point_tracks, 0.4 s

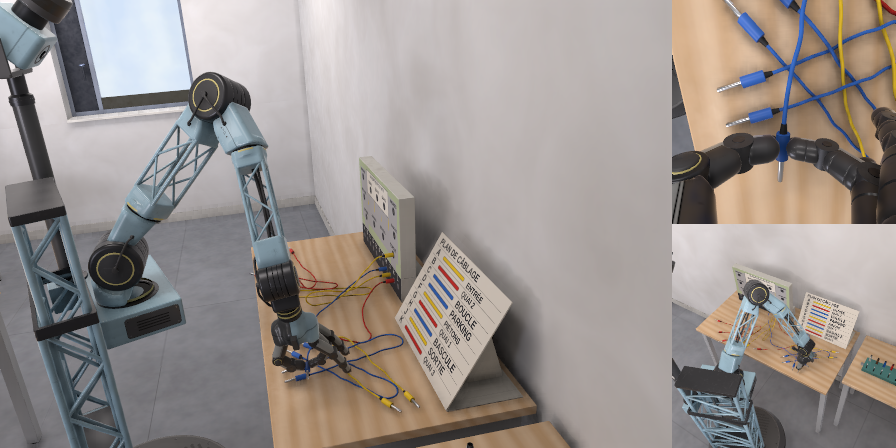R -70 359 1377, 21 83 51, 97 -23 -4, 6, tips 0 -16 158, 30 97 176, 0 13 160, -30 95 176. Base. Camera 888, -7 -93 -37
0: (295.2, 330.5, 1.315)
1: (302.1, 366.3, 1.377)
2: (312.1, 364.1, 1.377)
3: (0.000, -0.016, 0.158)
4: (0.030, 0.097, 0.176)
5: (0.000, 0.013, 0.160)
6: (-0.030, 0.095, 0.176)
base: (0.000, 0.000, 0.000)

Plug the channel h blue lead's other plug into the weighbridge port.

0: (308.1, 310.0, 1.373)
1: (314.0, 346.6, 1.430)
2: (321.4, 344.6, 1.432)
3: (0.000, -0.005, 0.151)
5: (0.000, -0.007, 0.147)
